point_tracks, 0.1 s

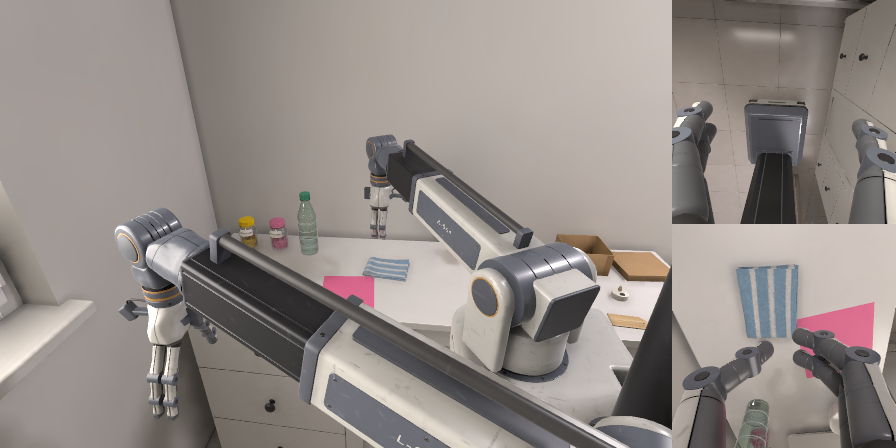R 128 22 1116, 4 89 46, -27 45 -85, 17, tips 0 -18 144, 12 16 146, -12 16 146. L -235 235 633, 5 89 45, 18 -46 87, 126, tips 0 75 145, 12 -74 147, -12 -74 147. Camera 1478, -5 -89 -46
0: (380.2, 191.8, 1.061)
1: (380.9, 227.6, 1.132)
2: (378.7, 233.8, 1.101)
3: (0.000, -0.018, 0.144)
4: (0.012, 0.016, 0.146)
5: (-0.012, 0.016, 0.146)
10: (172.0, 309.7, 0.579)
11: (210.2, 336.3, 0.697)
12: (164.6, 407.3, 0.570)
13: (0.000, 0.075, 0.145)
14: (0.012, -0.074, 0.147)
15: (-0.012, -0.074, 0.147)

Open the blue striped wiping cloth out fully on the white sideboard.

0: (385.5, 191.5, 1.073)
1: (386.2, 226.6, 1.146)
2: (383.6, 233.4, 1.110)
3: (0.000, -0.020, 0.146)
4: (0.012, 0.019, 0.147)
5: (-0.012, 0.019, 0.147)
10: (172.0, 309.7, 0.579)
11: (210.2, 336.2, 0.697)
12: (164.6, 407.3, 0.570)
